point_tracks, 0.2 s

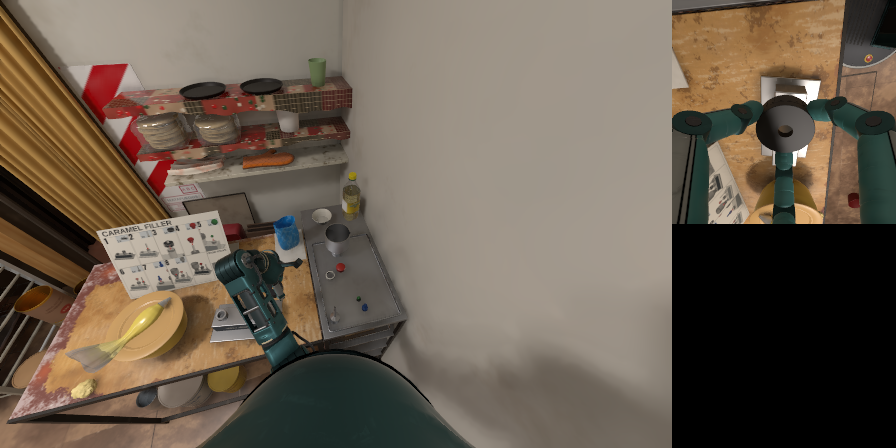R -196 201 713, 0 67 75, -36 70 -62, 47, tips 0 -30 152, 28 16 152, -28 16 152. Base. Head 0 48. Camera 1733, 0 -67 -74
0: (264.4, 266.4, 0.624)
1: (278.8, 277.2, 0.734)
2: (267.6, 295.5, 0.692)
3: (0.000, -0.030, 0.152)
4: (0.028, 0.016, 0.152)
5: (-0.028, 0.016, 0.152)
base: (0.000, 0.000, 0.000)
head: (0.003, 0.838)

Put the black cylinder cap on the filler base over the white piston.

0: (256.0, 264.7, 0.605)
1: (269.7, 277.6, 0.712)
2: (262.7, 293.0, 0.678)
3: (0.000, -0.014, 0.146)
4: (0.008, 0.005, 0.143)
5: (-0.008, 0.005, 0.144)
